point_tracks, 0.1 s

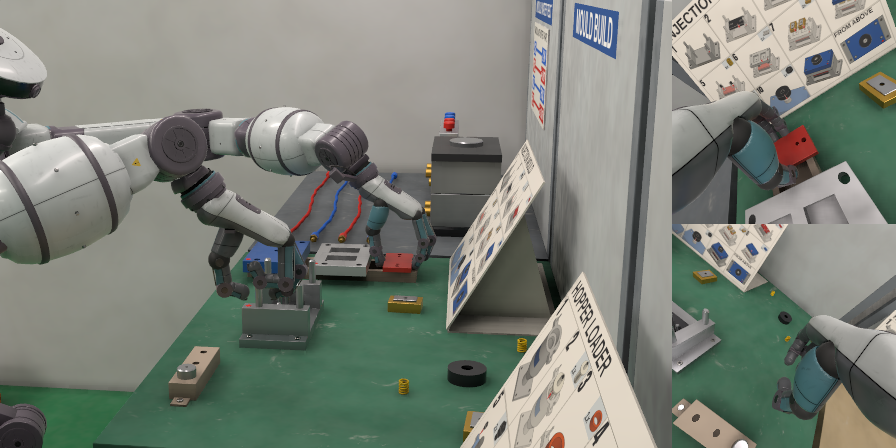R -110 109 1349, -1 97 25, 100 0 4, 12, tips 24 35 133, 26 82 136, 9 54 93. L 126 69 1903, 1 97 25, -99 -2 12, 50, tips 22 -22 153, 34 -93 154, 9 -93 154. Camera 1381, -1 -97 -25
0: (256.9, 218.0, 1.319)
1: (246.3, 299.5, 1.349)
2: (269.0, 299.4, 1.350)
3: (0.024, 0.035, 0.133)
4: (0.026, 0.082, 0.136)
5: (0.009, 0.054, 0.093)
10: (397.9, 199.1, 1.874)
11: (380.3, 256.8, 1.908)
12: (415.2, 257.6, 1.899)
13: (0.022, -0.022, 0.153)
14: (0.034, -0.093, 0.154)
15: (0.009, -0.093, 0.154)

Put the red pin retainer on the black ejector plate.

0: (256.8, 217.8, 1.319)
1: (246.1, 299.3, 1.349)
2: (268.9, 299.3, 1.350)
4: (0.025, 0.082, 0.135)
5: (0.009, 0.054, 0.092)
10: (396.6, 187.6, 1.865)
11: (382.6, 245.9, 1.898)
12: (410.3, 246.5, 1.891)
13: (0.024, -0.047, 0.148)
14: (0.033, -0.078, 0.151)
15: (0.008, -0.079, 0.150)
